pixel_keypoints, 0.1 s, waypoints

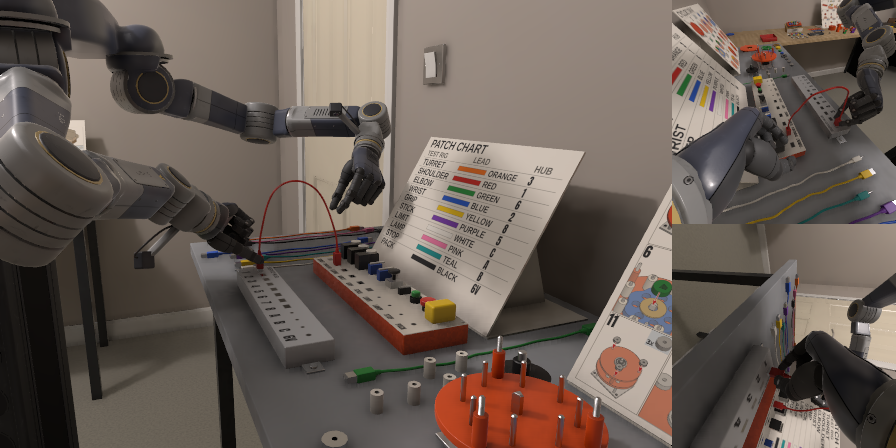R -144 59 909, 73 55 42, -36 -21 91, 1, tips 15 36 124, 16 58 125, 6 45 63, -10 43 56, -22 42 51. L 5 -37 1019, -54 84 -2, -35 -21 91, 11, tips 15 -28 124, 15 -65 125, 6 -43 74, -10 -40 66, -21 -39 59. Base. Camera 316, 0 -98 -22

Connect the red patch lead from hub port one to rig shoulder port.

R366500500422560496420554501t505526488i506472486m500500500r500499500l501500501 L533396500499469503505474497t500500500i501500500m500500500r500499499l500500500 B500500500
